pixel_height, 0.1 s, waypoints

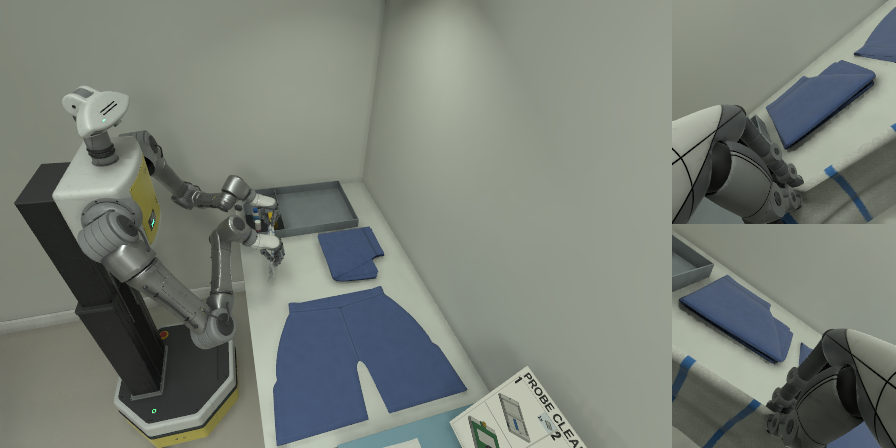R -173 1007 961, 14 99 3, 97 -15 19, 0, tips 17 38 134, 25 51 135, 7 52 136, -11 52 132. L -213 1006 1174, 14 99 3, -97 15 -19, 0, tips 17 -39 135, 26 -52 135, 6 -52 136, -11 -51 132. Base. Camera 1159, 4 65 76, 100 -6 0

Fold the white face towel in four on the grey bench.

R274258151t503527489i496484493m498491495r500501500 L271221153500500500500t504470487i494515493m499509495r500500500 B499500500
